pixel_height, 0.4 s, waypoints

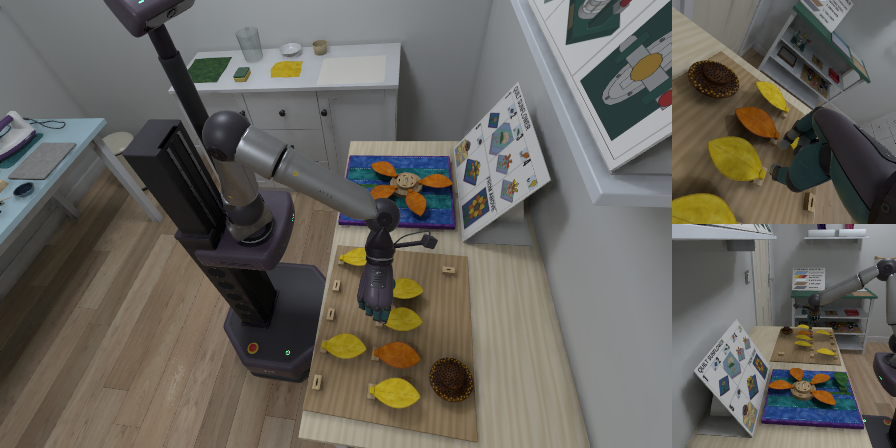R 27 776 349, 0 100 -4, -19 -4 -98, 12, tips 15 28 124, 16 66 126, 7 43 74, -10 41 66, -22 39 60. Base. Camera 883, -9 78 62, 99 11 0

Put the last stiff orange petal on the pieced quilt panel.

R374345082499501501501t500500500i500500500m500500500r500500500l500500499 B500500500
